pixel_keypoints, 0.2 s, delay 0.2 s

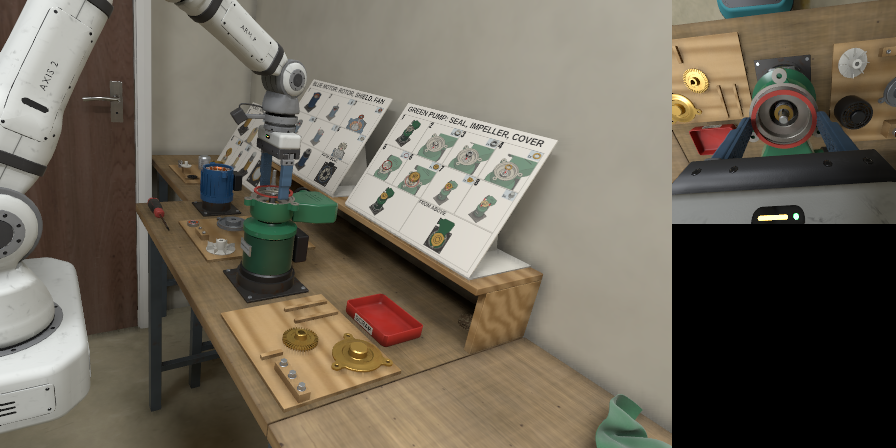R -131 -78 979, -14 93 34, -52 -36 77, 82. Camera 1292, 14 -93 -35

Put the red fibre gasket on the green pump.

R443365503447459505428439500
